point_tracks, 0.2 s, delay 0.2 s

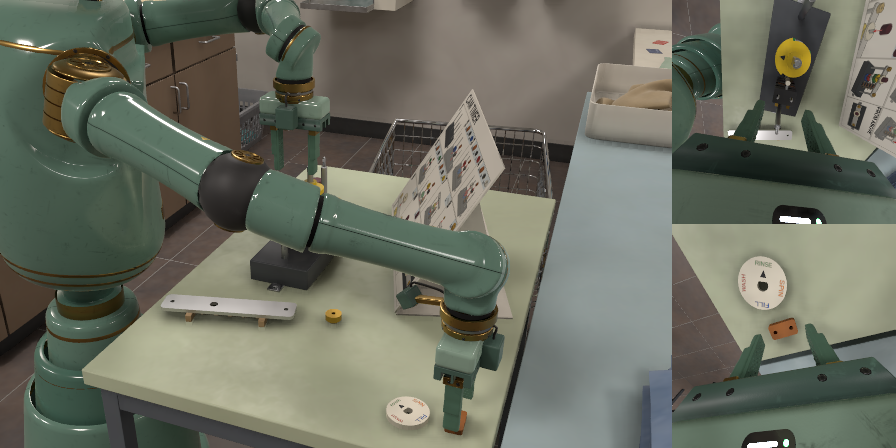R 160 235 948, -1 90 44, 41 -40 82, 58. L -70 -104 1267, -1 90 44, 94 16 -31, 53. Base. Camera 662, 0 -90 -44
0: (465.9, 326.7, 0.895)
1: (449.7, 422.1, 0.916)
2: (465.7, 385.9, 0.980)
10: (293.4, 96.4, 1.214)
11: (314.1, 166.2, 1.256)
12: (275.8, 160.8, 1.278)
base: (0.000, 0.000, 0.000)

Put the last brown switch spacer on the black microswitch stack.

0: (466.1, 326.8, 0.895)
1: (449.8, 422.2, 0.916)
2: (465.9, 386.0, 0.980)
10: (293.7, 95.3, 1.213)
11: (314.2, 165.2, 1.255)
12: (275.8, 159.7, 1.277)
